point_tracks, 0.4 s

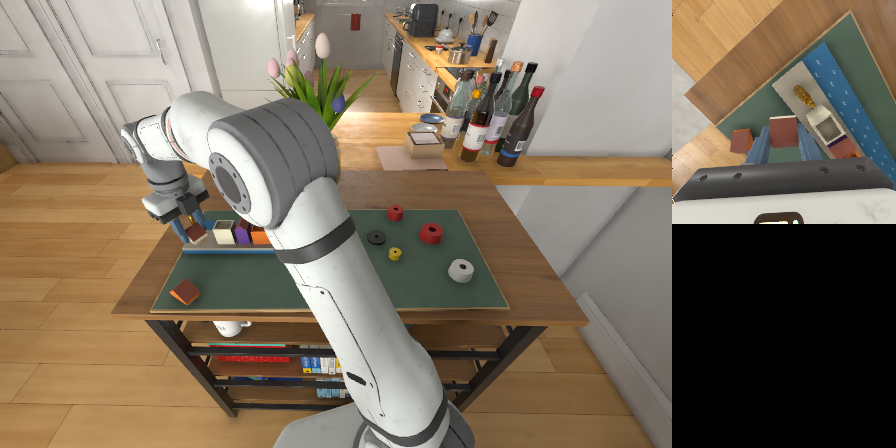R -330 17 652, -1 74 67, 54 -56 63, 36. Base. Head -15 42. Camera 553, 0 -74 -67
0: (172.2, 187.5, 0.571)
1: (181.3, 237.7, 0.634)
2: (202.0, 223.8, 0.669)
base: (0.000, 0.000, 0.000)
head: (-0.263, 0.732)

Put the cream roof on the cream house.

0: (200.6, 169.0, 0.598)
1: (213.1, 218.6, 0.662)
2: (219.7, 206.4, 0.696)
